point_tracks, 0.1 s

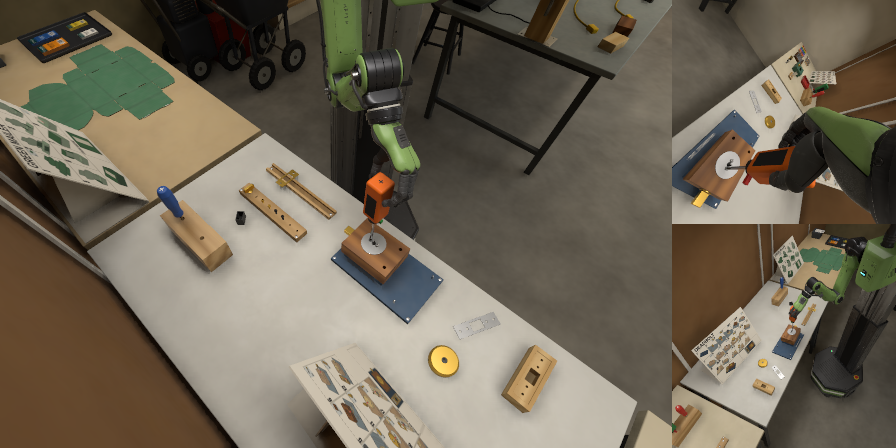R 97 -64 684, -31 72 62, 71 61 -35, 36, tips 16 19 124, 21 70 125, 5 70 125, -12 69 121. Base. Camera 806, 1 -54 -84
0: (410.1, 138.8, 0.609)
1: (372.7, 183.0, 0.694)
2: (393.9, 199.1, 0.674)
3: (0.016, 0.019, 0.124)
4: (0.021, 0.070, 0.125)
5: (0.005, 0.070, 0.125)
6: (-0.012, 0.069, 0.121)
base: (0.000, 0.000, 0.000)

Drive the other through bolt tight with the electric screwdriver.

0: (409.6, 140.1, 0.612)
1: (375.3, 186.1, 0.694)
2: (390.7, 197.7, 0.680)
3: (0.019, 0.056, 0.112)
4: (0.021, 0.049, 0.119)
5: (0.005, 0.060, 0.122)
6: (-0.012, 0.065, 0.120)
